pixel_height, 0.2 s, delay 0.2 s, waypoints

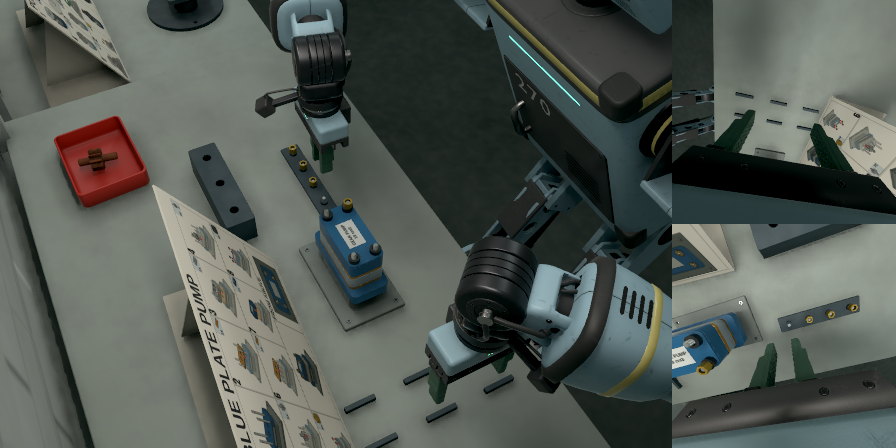R -33 859 802, 0 100 0, -40 0 92, 22. L 152 793 378, 0 100 0, -89 0 -45, 78. Base. Camera 992, -1 79 61, 100 1 0

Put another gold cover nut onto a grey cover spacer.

R312165062500404500500 L467375198500499500500 B500500500
